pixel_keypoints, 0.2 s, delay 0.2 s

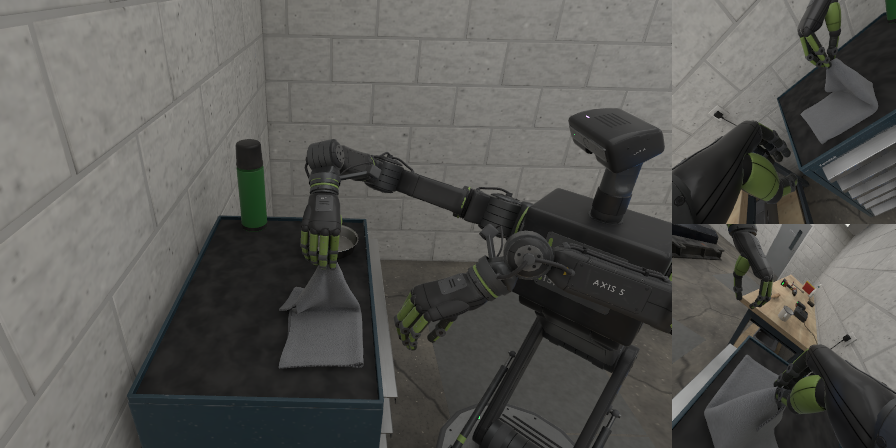R -13 77 905, -2 94 35, -2 35 -94, 0, tips 12 41 124, 21 53 126, 3 54 126, -12 47 121, -28 49 109. L 144 187 755, -19 85 49, 98 16 9, 26, tips 15 -26 124, 21 -67 125, 4 -68 125, -13 -68 122, -27 -69 110. Camera 673, 2 -87 -49

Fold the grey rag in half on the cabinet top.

R495455563495529564495535566t507535482i498477489m502488494r500500500l500500500 L604579500t500500500i500499500m500500500r500500500l500500500
